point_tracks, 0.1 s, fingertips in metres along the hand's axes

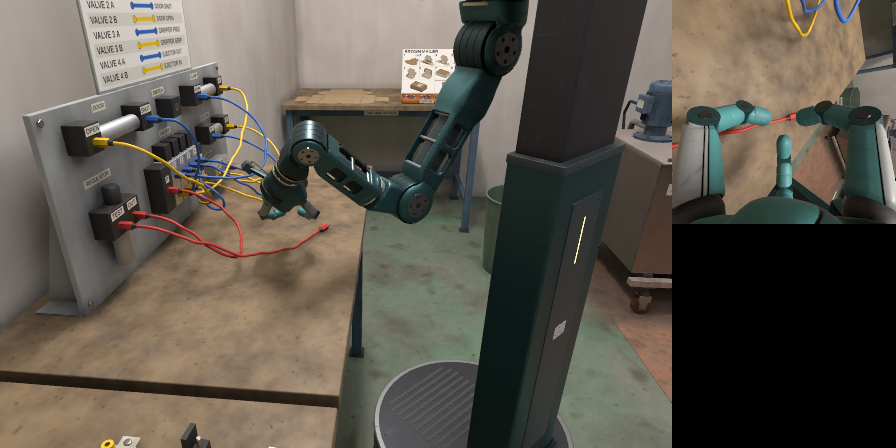R -99 -36 1052, 5 33 94, 87 -48 12, 32, tips 0 -24 137, 21 12 136, -21 12 136. Base. Camera 1290, -2 -91 -42
0: (283.1, 185.6, 0.939)
1: (281.5, 212.6, 1.049)
2: (301.5, 201.8, 1.055)
3 thumb: (0.000, -0.024, 0.137)
4 index: (0.021, 0.012, 0.136)
5 middle: (-0.021, 0.012, 0.136)
base: (0.000, 0.000, 0.000)

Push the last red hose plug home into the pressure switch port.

0: (287.3, 184.4, 0.960)
1: (290.4, 212.0, 1.070)
2: (310.7, 202.7, 1.071)
4 index: (0.020, 0.012, 0.136)
5 middle: (-0.021, 0.012, 0.137)
